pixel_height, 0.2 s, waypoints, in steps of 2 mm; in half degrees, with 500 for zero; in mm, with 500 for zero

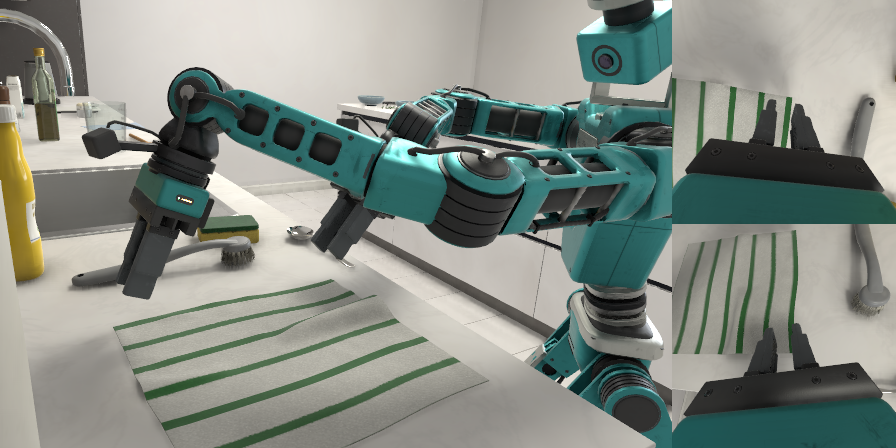R 3 239 674, -53 70 -47, -67 -1 74, 24. L -209 241 534, -34 92 -22, -54 0 84, 24. Camera 1210, 1 30 95, 100 -4 0

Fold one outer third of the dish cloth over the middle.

R329247484499501500500 L132283483500500501500
